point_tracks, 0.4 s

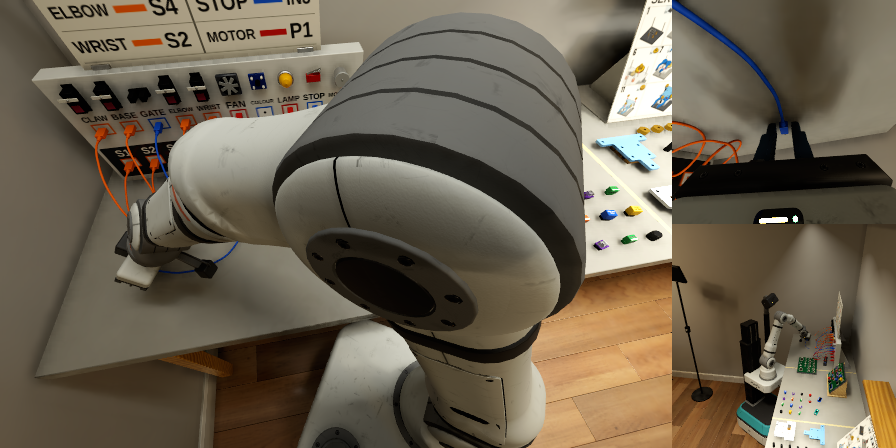R -370 82 527, -62 36 70, -15 82 -55, 21. Base. Head 21 56. Camera 498, 0 -56 -83
0: (151.4, 247.4, 0.443)
1: (147.8, 256.4, 0.538)
2: (136.2, 275.7, 0.515)
base: (0.000, 0.000, 0.000)
head: (0.365, 0.976)

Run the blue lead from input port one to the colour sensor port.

0: (151.5, 248.0, 0.444)
1: (145.5, 261.7, 0.534)
2: (139.9, 271.1, 0.523)
head: (0.364, 0.976)
